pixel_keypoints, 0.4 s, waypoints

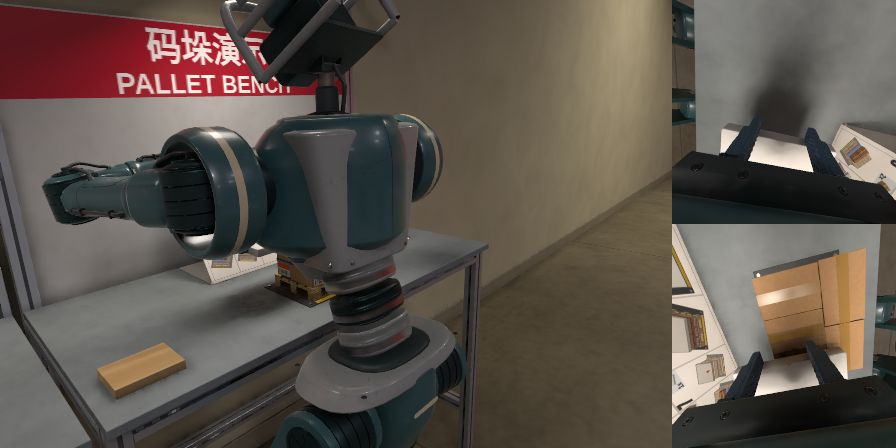R -91 5 1131, 4 96 28, 71 17 -68, 60. L -230 48 996, 3 97 24, -71 -15 69, 61. Base. Camera 444, -4 -97 -26

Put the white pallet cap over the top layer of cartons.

R495428528487492525508499526 L438444536432515535451524541 B500500500
